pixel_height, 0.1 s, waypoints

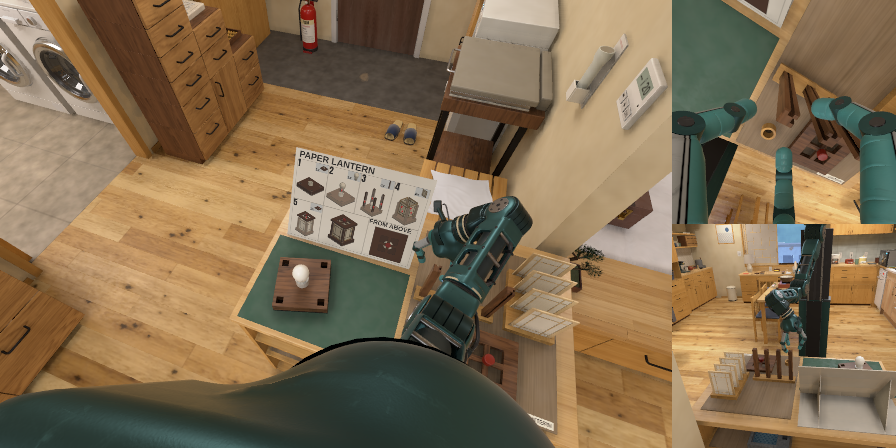R 255 732 377, 0 100 0, 94 0 -33, 60, tips 0 -38 152, 33 19 153, -33 19 153. Base. Camera 946, 0 83 56, 100 0 0

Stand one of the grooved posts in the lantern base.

R437263209500500500499t500501500i499499500m501499500 B500500500
